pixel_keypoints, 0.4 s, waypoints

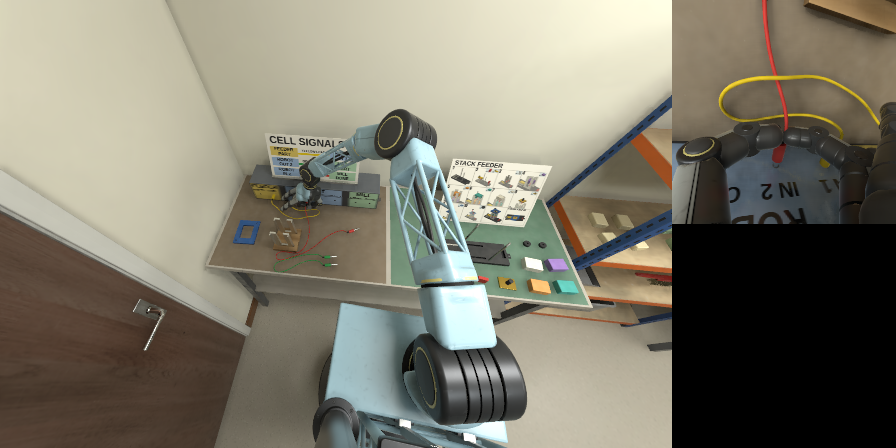R -152 -88 1216, -21 46 86, -98 -8 -20, 0, tips 0 -13 156, 30 112 167, 0 9 157, -30 112 166. Camera 1008, 0 -55 -84

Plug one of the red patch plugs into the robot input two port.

R472448505471469505467468505t500517490i500487508m500476484r500488507
